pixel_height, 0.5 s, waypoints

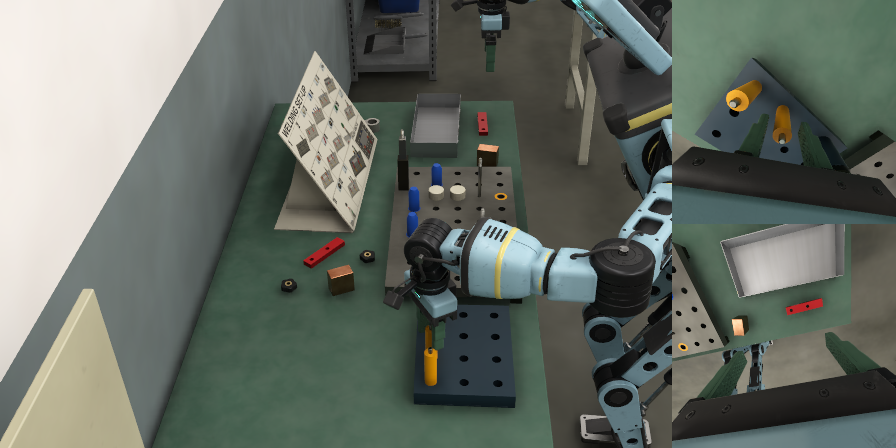R 321 929 1959, 0 100 -1, 12 1 99, 110. L 94 1077 1120, 0 100 0, -40 0 92, 42. Base. Camera 1165, -4 59 81, 100 7 0

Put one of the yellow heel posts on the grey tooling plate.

R488055236501499500500 L429333088500500500470 B500500500
